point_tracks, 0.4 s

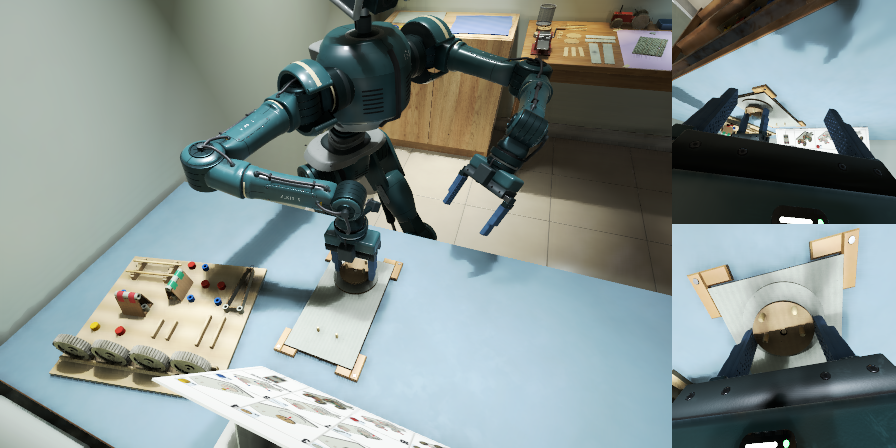R 43 105 863, 9 72 69, 92 21 -34, 71. L 290 -22 835, -43 80 41, 46 59 -67, 110. Base. Camera 712, -9 -72 -69
0: (350.9, 231.9, 0.780)
1: (335.7, 263.7, 0.878)
2: (372.9, 273.9, 0.847)
10: (498.6, 166.2, 0.786)
11: (486.9, 230.6, 0.792)
12: (446.5, 197.2, 0.879)
base: (0.000, 0.000, 0.000)

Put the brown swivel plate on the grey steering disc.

0: (351.0, 234.1, 0.784)
1: (337.0, 265.8, 0.882)
2: (371.8, 275.4, 0.853)
